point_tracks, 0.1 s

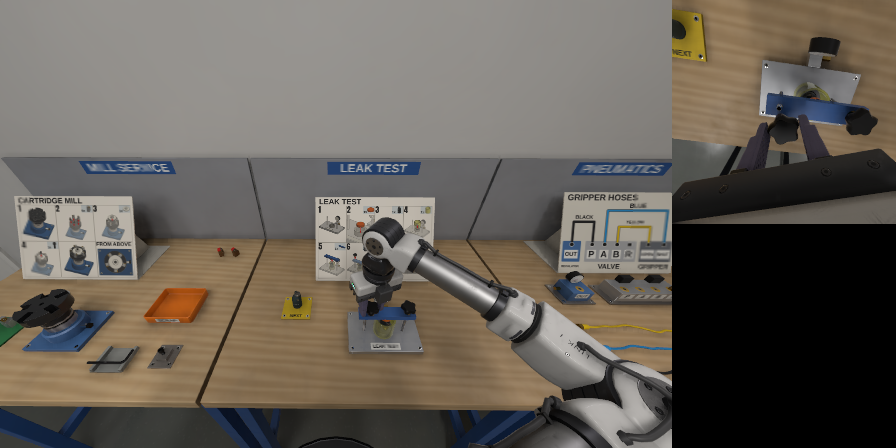R 89 210 564, -1 82 57, 94 -19 30, 38. Base. Head 0 34. Camera 624, 0 -82 -57
0: (376.2, 273.6, 0.495)
1: (360.1, 310.1, 0.555)
2: (380.7, 303.1, 0.572)
base: (0.000, 0.000, 0.000)
head: (0.000, 0.602)

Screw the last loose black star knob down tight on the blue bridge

0: (375.5, 273.2, 0.497)
1: (366.5, 307.3, 0.563)
2: (373.5, 304.9, 0.569)
